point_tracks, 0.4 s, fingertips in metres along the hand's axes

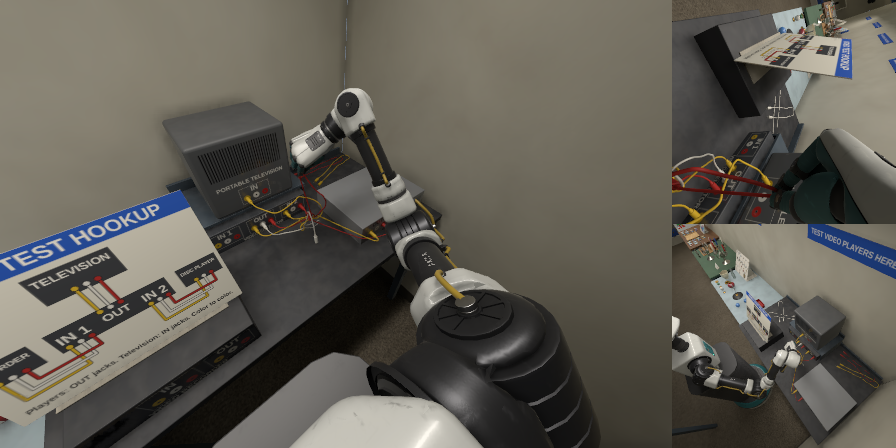R -97 -148 633, -38 27 88, -74 48 -47, 0, tips 15 43 125, 17 52 126, 7 45 63, -10 43 56, -22 42 51. Base. Head -38 45. Camera 668, 1 -69 -73
0: (313.0, 146.5, 0.527)
1: (303.4, 169.5, 0.638)
2: (297.7, 172.1, 0.629)
3 thumb: (0.015, 0.043, 0.125)
4 index: (0.017, 0.052, 0.126)
5 middle: (0.007, 0.045, 0.063)
6 ring: (-0.010, 0.043, 0.056)
7 little: (-0.022, 0.042, 0.051)
base: (0.000, 0.000, 0.000)
head: (-0.667, 0.790)

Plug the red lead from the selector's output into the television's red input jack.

0: (308.4, 146.8, 0.526)
1: (299.6, 169.7, 0.637)
2: (293.8, 172.3, 0.628)
3 thumb: (0.017, 0.063, 0.118)
4 index: (0.020, 0.031, 0.117)
6 ring: (-0.011, 0.044, 0.055)
7 little: (-0.021, 0.041, 0.052)
